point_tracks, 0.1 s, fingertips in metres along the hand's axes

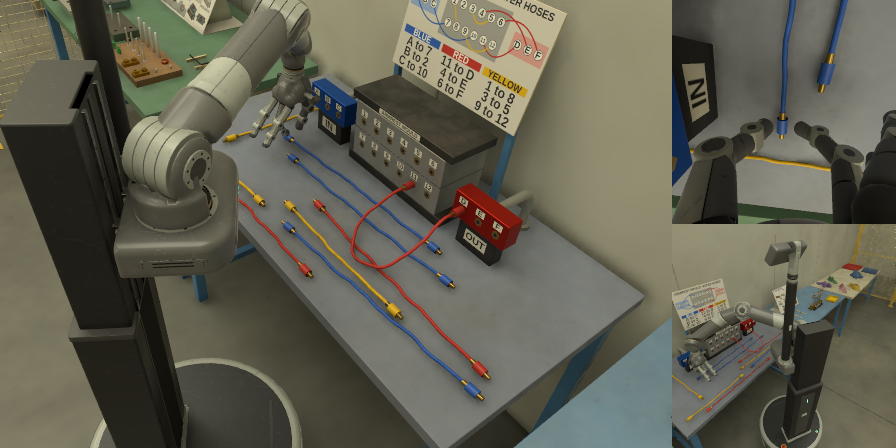R -131 -293 1751, -7 72 69, -72 45 -53, 28, tips 0 -27 176, 30 124 157, 0 24 178, -30 124 157. Base. Camera 1026, 5 -74 -67
0: (292.1, 91.0, 1.667)
1: (297.6, 123.0, 1.763)
2: (285.5, 128.7, 1.738)
3 thumb: (0.000, -0.027, 0.176)
4 index: (0.030, 0.124, 0.157)
5 middle: (0.000, 0.024, 0.178)
6 ring: (-0.030, 0.124, 0.157)
base: (0.000, 0.000, 0.000)

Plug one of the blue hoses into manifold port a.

0: (292.4, 93.8, 1.674)
1: (297.9, 125.4, 1.770)
2: (285.8, 131.2, 1.745)
3 thumb: (0.000, -0.028, 0.176)
6 ring: (-0.030, 0.124, 0.158)
